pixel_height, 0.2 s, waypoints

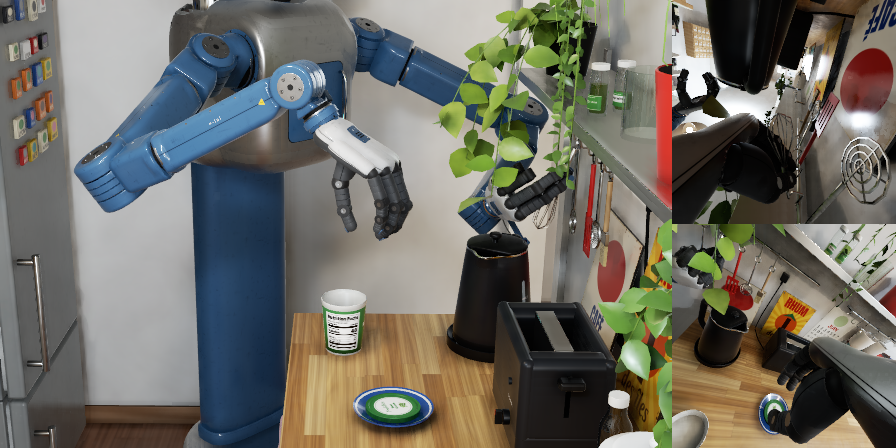R 62 544 1672, 1 100 0, 94 -1 -35, 46, tips 21 33 177, 30 100 178, 6 100 177, -17 101 173, -40 104 155. L 467 530 1951, 70 -64 -32, 41 0 91, 0, tips 24 -56 176, 33 -74 177, 9 -79 178, -15 -61 79, -31 -59 73. Camera 850, 0 31 95, 100 -1 0

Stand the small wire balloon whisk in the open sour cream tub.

R368222306500500500499t500500500i500500499m500500500r500500500l500501500 L554175320500500500500t498484495i499504498m499509496r500500500l501500501
